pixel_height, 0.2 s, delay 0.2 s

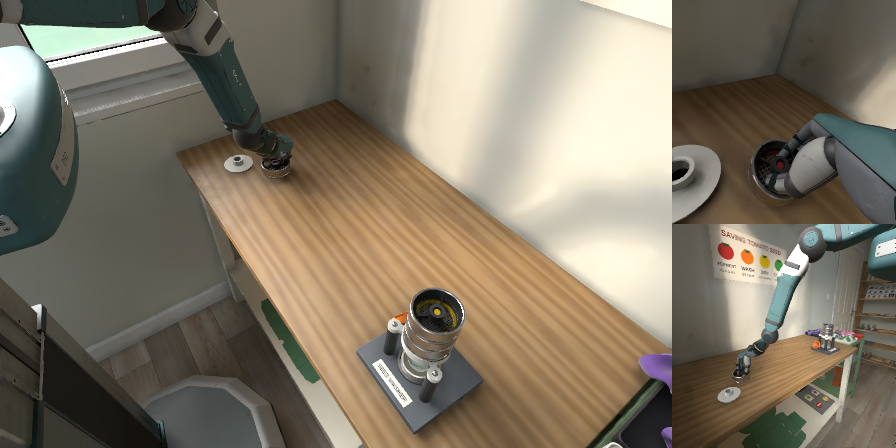R -168 689 896, -23 95 23, 70 0 71, 14, tips 15 26 125, 15 67 125, 6 43 74. Camera 718, 0 72 69, 100 0 0

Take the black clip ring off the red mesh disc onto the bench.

R275162028500500500492t500505499i500497499m500500500
